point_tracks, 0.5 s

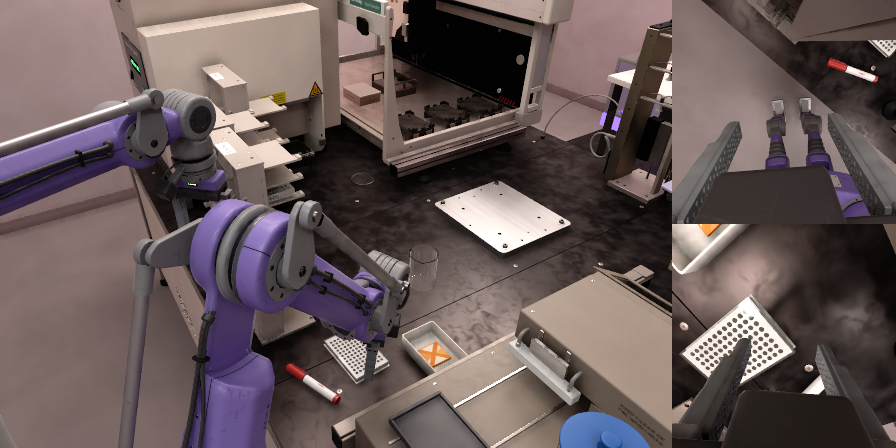R 69 266 1030, -4 75 66, -19 64 -75, 60. L -221 30 930, 3 82 57, 96 13 -24, 80. Camera 875, -3 -82 -57
0: (376.1, 319.7, 0.951)
1: (373.0, 341.9, 1.060)
2: (367.4, 375.7, 1.000)
10: (198.2, 181.2, 0.861)
11: (236.3, 243.7, 0.918)
12: (185.1, 236.2, 0.941)

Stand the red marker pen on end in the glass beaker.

0: (352.5, 336.7, 0.928)
1: (350.0, 356.2, 1.038)
2: (329.4, 386.5, 0.984)
10: (198.2, 181.1, 0.861)
11: (236.3, 243.7, 0.918)
12: (185.1, 236.1, 0.941)
